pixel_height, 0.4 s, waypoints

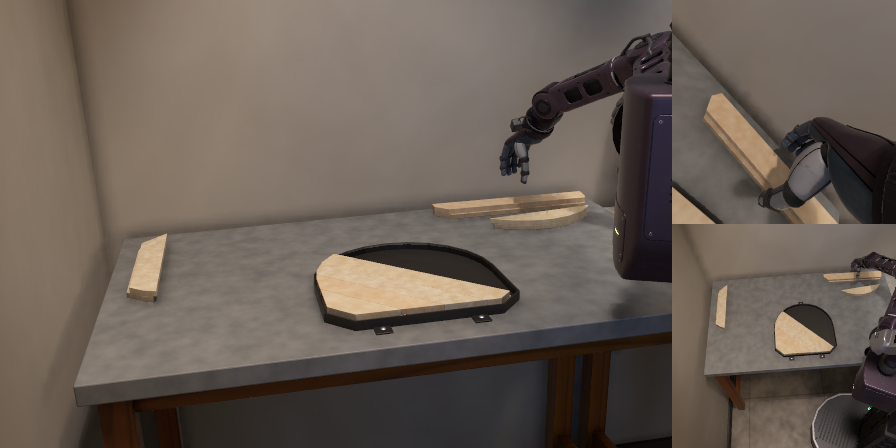R 375 434 1579, -5 100 -1, -32 0 95, 60, tips 13 3 104, 18 76 106, 3 76 105, -11 77 102, -23 78 91. Base. Camera 527, -2 32 95, 100 5 0

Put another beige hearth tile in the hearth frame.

R512177077499521500500t500500500i500500500m500500500r500500500l500500500
